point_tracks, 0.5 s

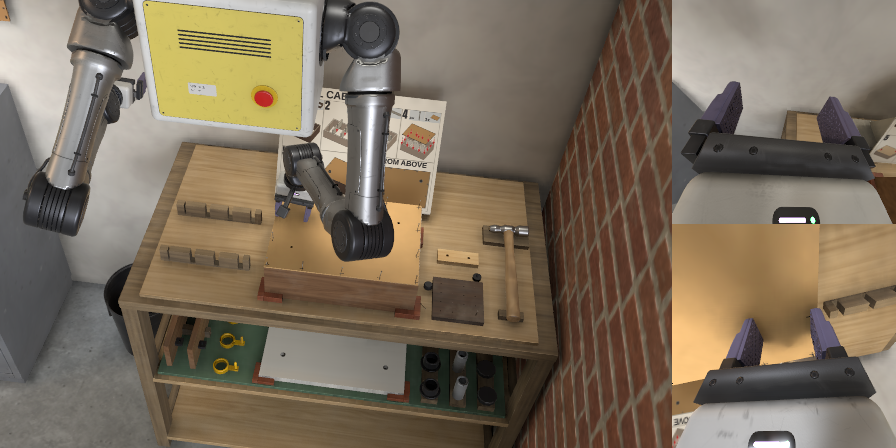R -106 -33 1781, -17 66 73, -98 -20 -4, 60. L -504 -343 1698, 5 -56 83, 99 15 4, 94. Base. Camera 1416, 5 -69 -73
0: (298.2, 175.0, 1.693)
1: (307.8, 212.9, 1.782)
2: (276.0, 206.3, 1.779)
10: (104.1, 98.1, 1.599)
11: (144.6, 80.9, 1.701)
12: (96.1, 73.0, 1.696)
base: (0.000, 0.000, 0.000)

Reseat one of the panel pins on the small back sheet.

0: (300.7, 177.3, 1.697)
1: (305.4, 214.9, 1.788)
2: (274.2, 206.6, 1.779)
10: (103.6, 97.8, 1.599)
11: (144.2, 80.7, 1.700)
12: (95.6, 72.8, 1.696)
